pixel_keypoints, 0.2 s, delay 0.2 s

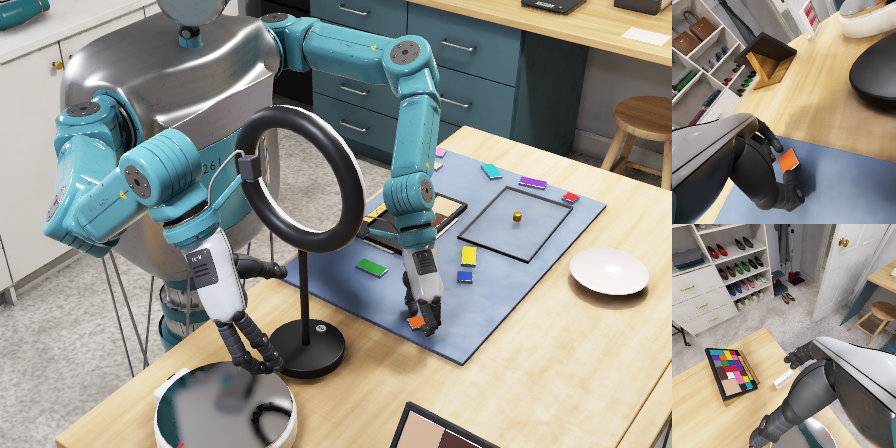R -71 109 1045, 57 43 70, -5 87 -49, 96, tips 15 -12 123, 21 106 124, 4 106 125. L 142 170 1511, 1 82 57, -31 -54 78, 19, tips 17 -23 106, 17 -70 107, 6 -44 74. Base. Camera 1010, -1 -82 -57

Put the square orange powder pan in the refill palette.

R371578500 L585566500579641498586658502t501495500i501508500m500500500 B500500500
